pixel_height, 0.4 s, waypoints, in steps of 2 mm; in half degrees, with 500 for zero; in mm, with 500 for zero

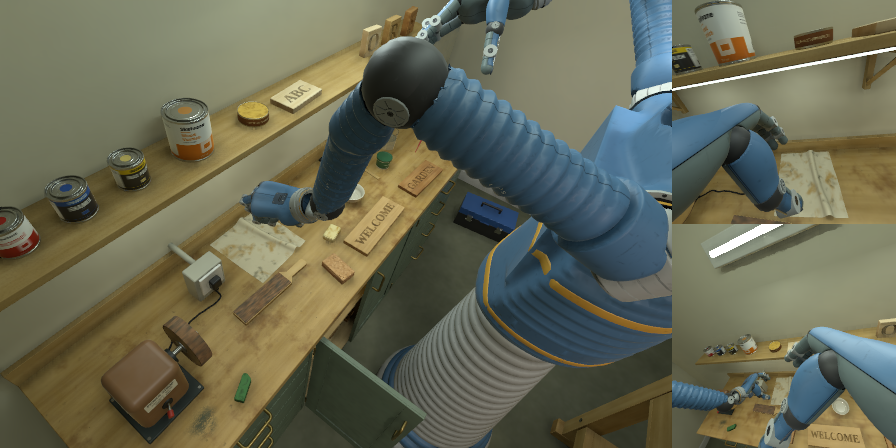R 321 358 889, -41 68 -61, -77 10 63, 154, tips 26 -17 196, 37 167 199, 7 168 200, -22 168 194. L -79 834 765, -1 93 37, 95 12 -27, 108, tips 26 -8 198, 42 -141 200, 11 -142 200, -19 -64 106. Camera 2016, 9 74 66, 99 -12 0

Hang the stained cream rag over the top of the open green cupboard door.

R451053829500500500500 L257243511470527502500t500500500i500500500m500499500r500500500
